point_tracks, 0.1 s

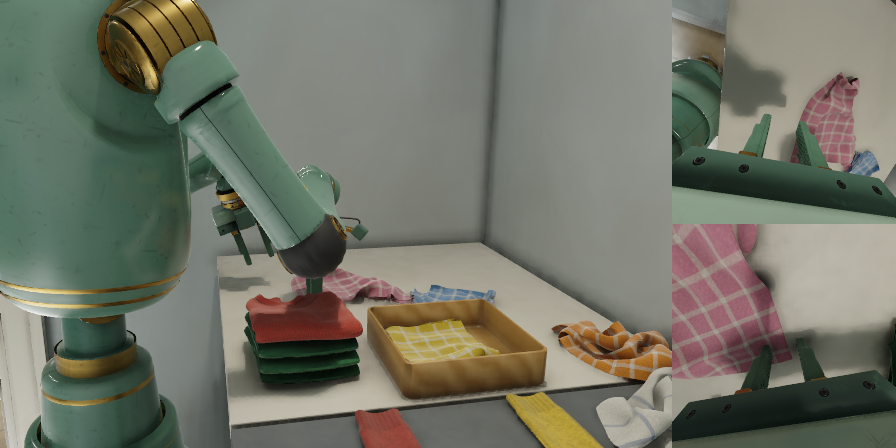R -42 140 1150, -2 96 27, 21 26 -94, 35. L -157 61 1233, 28 88 39, 93 -35 12, 36. Base. Camera 1222, 1 -97 -24
0: (313.3, 236.4, 1.118)
1: (310.4, 291.8, 1.176)
2: (315.5, 302.9, 1.124)
10: (237.1, 200.4, 1.186)
11: (270.6, 248.3, 1.236)
12: (244.5, 258.2, 1.229)
base: (0.000, 0.000, 0.000)

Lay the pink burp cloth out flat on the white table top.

0: (313.3, 237.1, 1.118)
1: (310.5, 292.6, 1.176)
2: (315.6, 303.6, 1.124)
10: (237.3, 200.4, 1.186)
11: (270.8, 248.3, 1.236)
12: (244.6, 258.2, 1.230)
